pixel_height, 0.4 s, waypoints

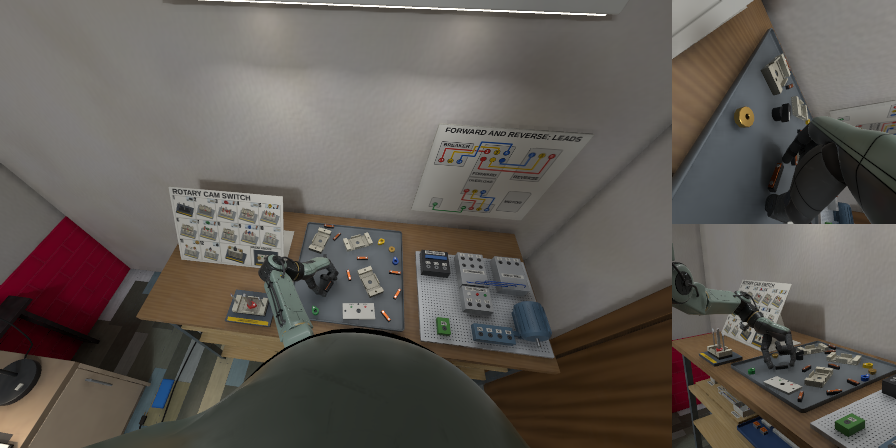R -28 943 444, 49 82 -30, 52 0 85, 34, tips 19 19 148, 20 93 150, 8 52 89, -13 49 79. Base. Camera 953, 0 79 61, 100 0 0

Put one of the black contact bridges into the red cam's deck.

R327284007t500502500i500499500m500500500r500500500
